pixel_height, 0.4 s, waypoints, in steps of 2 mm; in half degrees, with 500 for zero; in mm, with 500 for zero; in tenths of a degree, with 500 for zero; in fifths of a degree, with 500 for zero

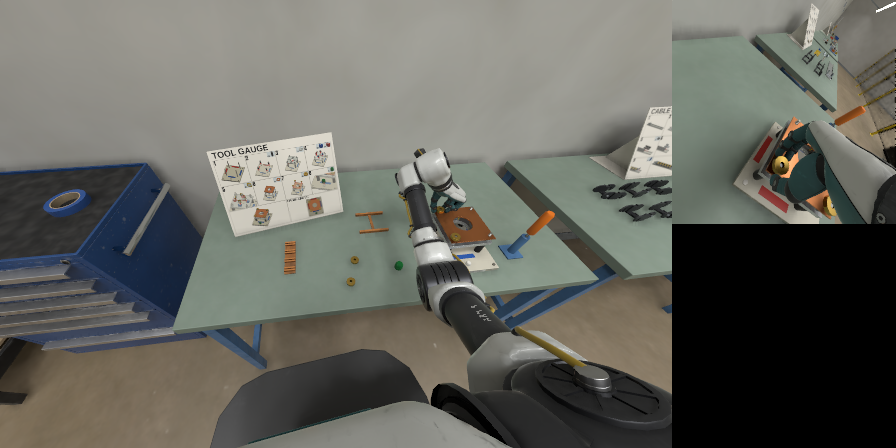R 354 537 540, 0 100 0, 98 0 20, 26, tips 16 26 124, 24 66 126, 6 68 125, -10 43 56, -22 42 51. Base. Head -12 48. Camera 1502, 0 75 66, 100 0 0

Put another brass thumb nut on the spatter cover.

R439208482500394500499t499500500i500499500m500500500r500500500l500500500 B500500500
